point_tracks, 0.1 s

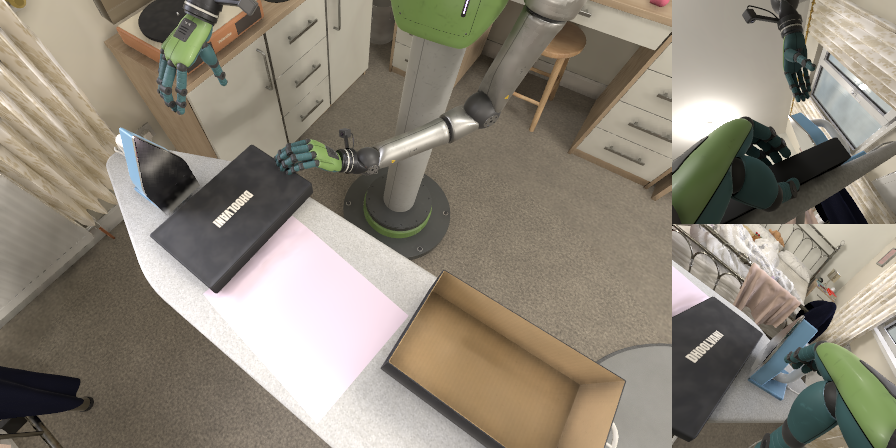R -277 -268 718, -5 56 83, -60 65 -47, 96, tips 15 -12 123, 21 106 124, 4 106 125, -12 107 121, -28 105 102. L -127 -146 857, -92 37 10, 25 38 89, 27, tips 16 -30 124, 21 -73 126, 4 -73 126, -12 -71 122, -27 -67 109. Camera 1588, -2 -46 -89
0: (182.2, 34.0, 0.618)
1: (221.4, 79.7, 0.745)
2: (177.5, 106.4, 0.690)
3: (0.015, -0.012, 0.123)
4: (0.021, 0.106, 0.124)
5: (0.004, 0.106, 0.125)
6: (-0.012, 0.107, 0.121)
7: (-0.028, 0.105, 0.102)
10: (328.3, 144.3, 0.845)
11: (287.0, 168.7, 0.878)
12: (279.6, 158.4, 0.836)
13: (0.016, -0.030, 0.124)
14: (0.021, -0.073, 0.126)
15: (0.004, -0.073, 0.126)
16: (-0.012, -0.071, 0.122)
17: (-0.027, -0.067, 0.109)

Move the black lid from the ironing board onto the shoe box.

0: (182.2, 34.0, 0.618)
1: (221.3, 79.8, 0.745)
2: (177.5, 106.4, 0.691)
3: (0.016, -0.012, 0.123)
6: (-0.012, 0.107, 0.122)
10: (328.2, 144.4, 0.845)
11: (286.6, 168.4, 0.876)
12: (279.8, 158.9, 0.838)
13: (0.015, -0.034, 0.124)
14: (0.021, -0.073, 0.125)
15: (0.004, -0.072, 0.125)
16: (-0.013, -0.070, 0.122)
17: (-0.027, -0.066, 0.109)
